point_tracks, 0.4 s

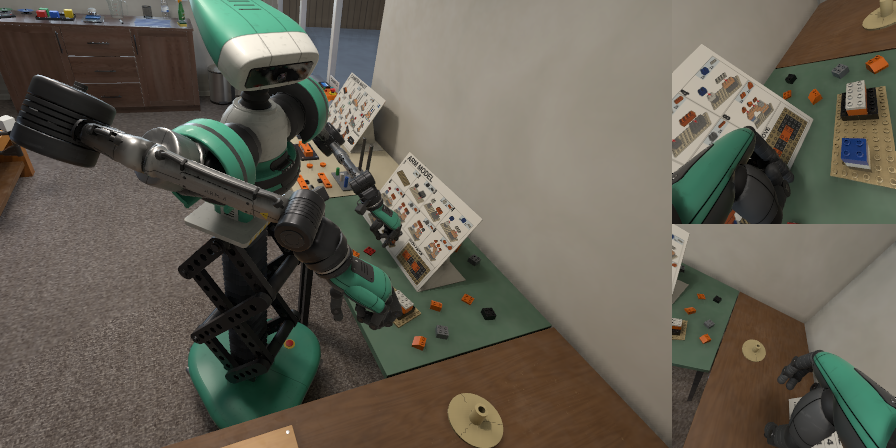R 38 149 627, -11 79 61, 99 10 5, 50, tips 15 14 124, 24 79 125, 7 79 125, -10 41 66, -21 39 59. L 154 64 1237, -11 80 60, -97 -22 13, 0, tips 21 -44 80, 17 -48 125, 6 -44 75, -10 -40 66, -22 -38 60. Base. Camera 884, 11 -79 -60
0: (370.6, 261.3, 0.554)
1: (336.8, 313.1, 0.625)
2: (379.6, 317.1, 0.628)
3: (0.015, 0.014, 0.124)
4: (0.024, 0.079, 0.125)
5: (0.007, 0.079, 0.125)
6: (-0.010, 0.041, 0.066)
7: (-0.021, 0.039, 0.059)
10: (390.3, 212.5, 1.166)
11: (380.1, 242.2, 1.239)
12: (386.2, 243.6, 1.236)
13: (0.021, -0.044, 0.080)
14: (0.017, -0.048, 0.125)
15: (0.006, -0.044, 0.075)
16: (-0.010, -0.040, 0.066)
17: (-0.022, -0.038, 0.060)
base: (0.000, 0.000, 0.000)

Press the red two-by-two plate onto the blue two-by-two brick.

0: (370.5, 261.3, 0.554)
1: (336.7, 313.1, 0.625)
2: (379.4, 317.1, 0.628)
6: (-0.010, 0.041, 0.065)
7: (-0.020, 0.039, 0.059)
10: (383.7, 207.0, 1.207)
11: (374.1, 235.2, 1.283)
12: (379.5, 237.6, 1.276)
14: (0.017, -0.049, 0.125)
15: (0.006, -0.043, 0.074)
